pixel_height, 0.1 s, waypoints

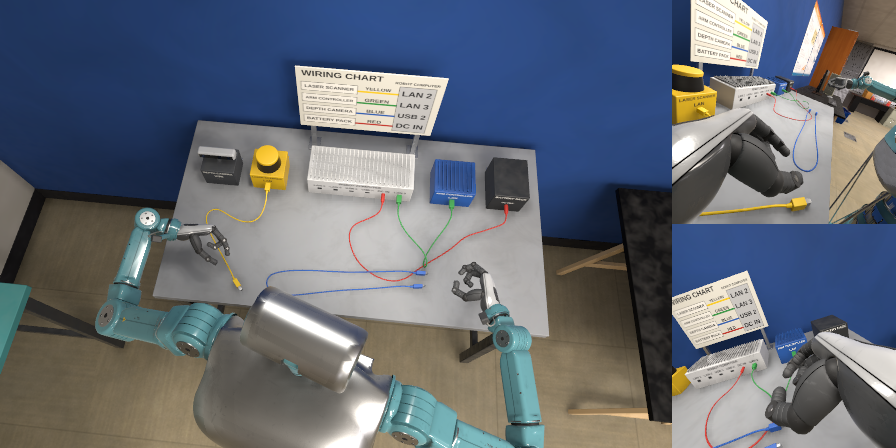R 332 1253 388, -74 50 44, 49 -4 87, 8, tips 18 30 106, 18 64 108, 7 43 74. L -329 1316 470, 55 50 -67, -78 4 -62, 15, tips 15 -26 124, 15 -68 125, 6 -43 74. Base. Camera 1434, 1 92 40, 100 -1 0

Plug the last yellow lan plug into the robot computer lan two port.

R454276180500500500501t500500500i500500500m500500500 L220257097500500500501t500500500i500501500m500500499 B500500500
